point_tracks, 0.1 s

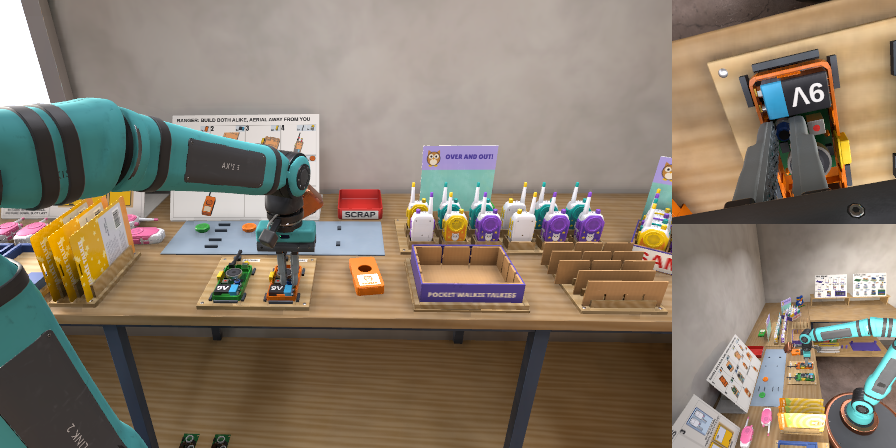R -95 110 901, 1 91 42, -100 -1 4, 11. Base. Camera 523, -2 -90 -43
0: (285.1, 223.9, 0.850)
1: (295.9, 277.2, 0.900)
2: (280.8, 277.0, 0.901)
base: (0.000, 0.000, 0.000)

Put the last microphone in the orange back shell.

0: (285.1, 223.8, 0.850)
1: (299.6, 277.1, 0.900)
2: (277.2, 276.8, 0.901)
